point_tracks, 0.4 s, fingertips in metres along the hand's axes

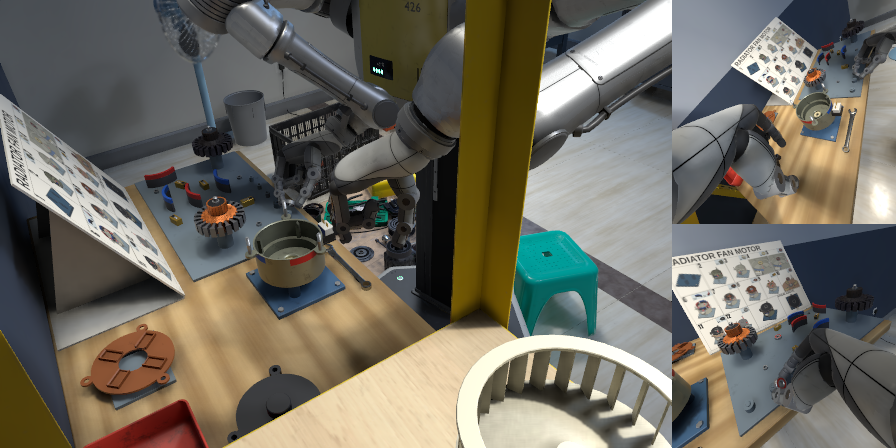R -85 -46 1015, -18 97 -16, -94 -12 32, 8, tips 16 33 134, 17 66 135, 7 49 68, -11 47 60. L 44 12 662, 8 82 56, 98 4 -20, 31, tips 13 -18 134, 16 -83 135, 7 -47 80, -11 -44 71. Base. Camera 553, -8 -82 -56
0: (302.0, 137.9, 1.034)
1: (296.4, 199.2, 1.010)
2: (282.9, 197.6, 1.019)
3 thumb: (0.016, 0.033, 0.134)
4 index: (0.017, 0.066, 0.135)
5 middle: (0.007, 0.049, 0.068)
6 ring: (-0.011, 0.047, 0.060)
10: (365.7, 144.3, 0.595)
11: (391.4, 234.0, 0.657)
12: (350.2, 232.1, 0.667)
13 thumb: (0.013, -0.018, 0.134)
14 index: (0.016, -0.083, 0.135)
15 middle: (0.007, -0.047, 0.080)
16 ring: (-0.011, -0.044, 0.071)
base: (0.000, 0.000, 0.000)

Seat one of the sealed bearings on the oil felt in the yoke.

0: (302.3, 136.9, 1.033)
1: (294.7, 198.0, 1.011)
2: (285.0, 196.9, 1.017)
3 thumb: (0.017, 0.045, 0.131)
4 index: (0.019, 0.056, 0.132)
10: (365.8, 144.4, 0.595)
11: (391.5, 234.1, 0.657)
12: (350.4, 232.2, 0.667)
14 index: (0.017, -0.083, 0.135)
15 middle: (0.006, -0.047, 0.080)
16 ring: (-0.011, -0.043, 0.071)
